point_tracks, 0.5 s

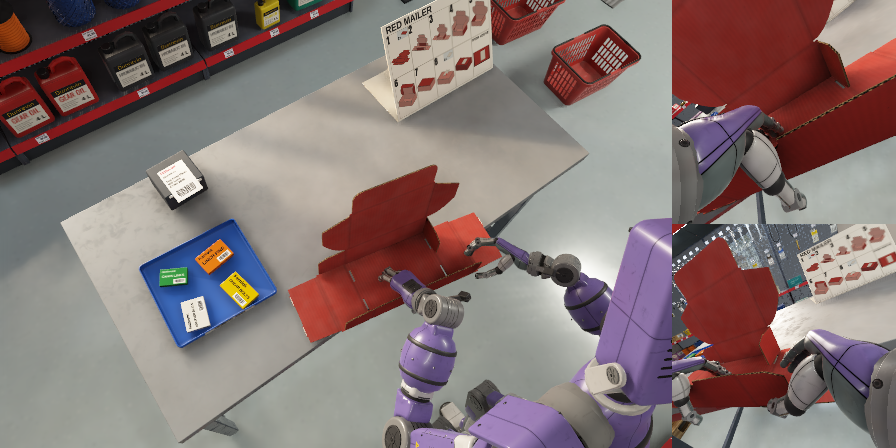R 371 106 1295, -84 44 32, -33 -88 34, 52, tips 15 13 124, 21 80 125, 4 80 125, -12 81 122. L 176 182 1281, -9 40 91, 54 79 -29, 96, tips 15 8 122, 21 -106 124, 4 -107 125, -13 -107 122. Base. Camera 1235, 6 -43 -90
0: (516.6, 243.5, 1.256)
1: (479.3, 274.7, 1.283)
2: (467.9, 250.3, 1.308)
3: (0.015, 0.013, 0.124)
4: (0.021, 0.080, 0.125)
5: (0.004, 0.080, 0.125)
6: (-0.012, 0.081, 0.122)
10: (412.0, 278.2, 1.172)
11: (414.2, 310.1, 1.264)
12: (388.9, 273.7, 1.298)
13: (0.015, 0.008, 0.122)
14: (0.021, -0.106, 0.124)
15: (0.004, -0.107, 0.125)
16: (-0.013, -0.107, 0.122)
base: (0.000, 0.000, 0.000)

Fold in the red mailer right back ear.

0: (516.3, 243.2, 1.257)
1: (479.1, 274.4, 1.284)
2: (467.7, 250.0, 1.309)
3: (0.016, 0.013, 0.124)
5: (0.004, 0.081, 0.125)
10: (411.8, 281.1, 1.183)
11: (413.9, 312.3, 1.276)
12: (389.3, 276.0, 1.310)
13: (0.016, 0.008, 0.122)
15: (0.006, -0.101, 0.128)
16: (-0.012, -0.107, 0.122)
